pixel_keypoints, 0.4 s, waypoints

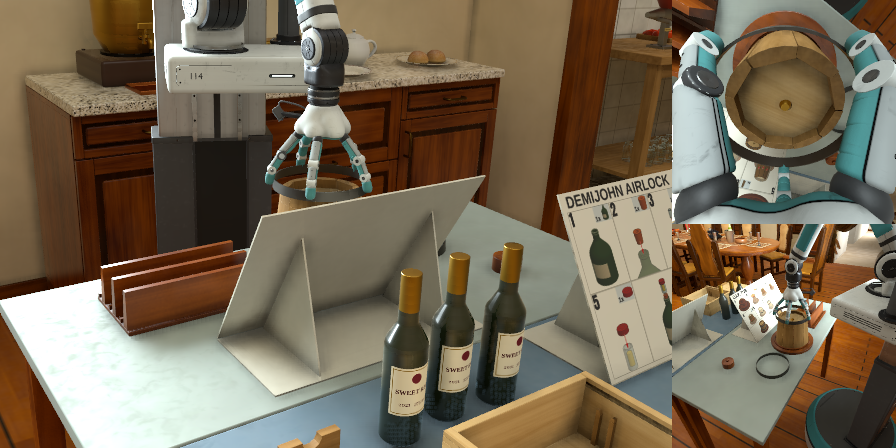R -29 -86 1474, -3 94 35, 99 -2 15, 158, tips 0 -98 142, 94 -31 140, 58 80 141, -58 79 142, -93 -31 141. Base. Camera 624, 4 -94 -35

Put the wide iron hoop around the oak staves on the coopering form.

R486353506439443505529442505t500511505i488503505m489486507r507488505l515507506
